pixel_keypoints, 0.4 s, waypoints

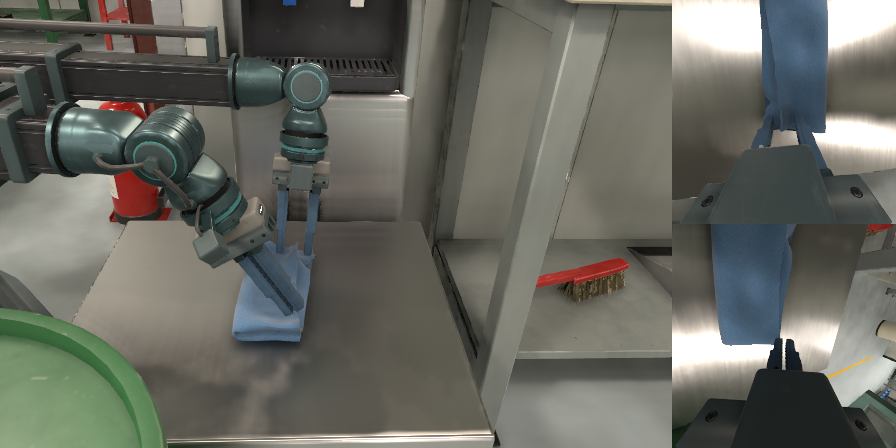R -56 96 648, 49 74 47, 87 -44 -22, 4. L -63 33 805, -11 94 31, -99 -8 -9, 30. Camera 909, 3 -85 -52

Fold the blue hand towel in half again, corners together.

R398508500443622500464608499 L451413504441531501473527497
